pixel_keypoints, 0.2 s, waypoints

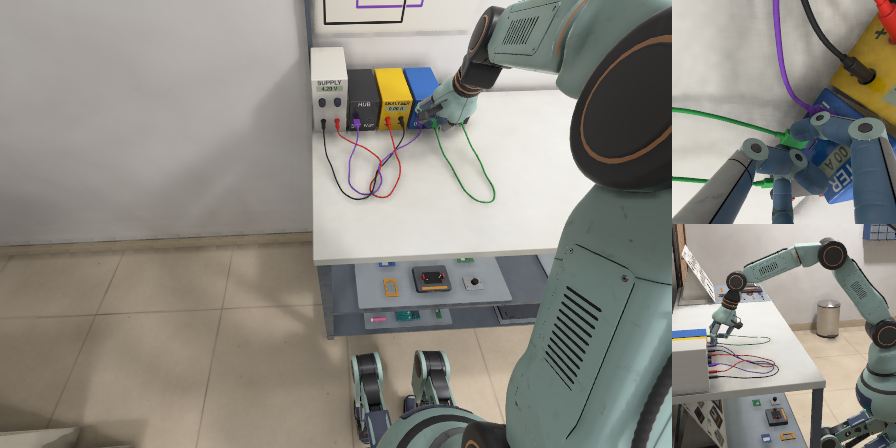R 246 -239 663, -5 21 98, -4 -98 21, 24, tips 0 28 101, 15 7 132, -15 6 132. Base. Camera 451, 0 -55 -84

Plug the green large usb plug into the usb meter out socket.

R621307503597363505596348500t500500500i495500498m504500497
